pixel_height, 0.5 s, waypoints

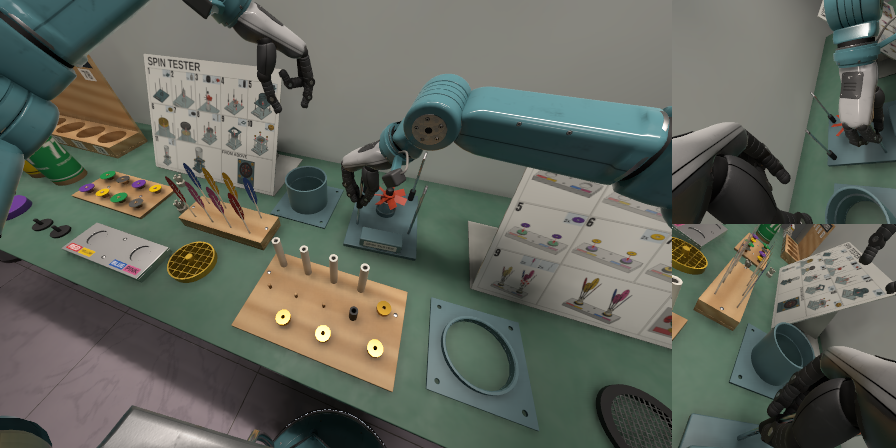R 49 321 352, 5 100 1, -73 3 68, 7, tips 16 34 124, 22 55 125, 4 56 125. L -84 169 446, 0 100 0, -91 0 -42, 22, tips 15 -21 125, 15 -73 126, 7 -44 74. Base. Head 12 49. Camera 422, 0 76 65, 100 0 0

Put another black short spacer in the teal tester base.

R358196102500500500501t500499500i500501500m500501500 L290102253t500500500i500500499m500500500 B500500500
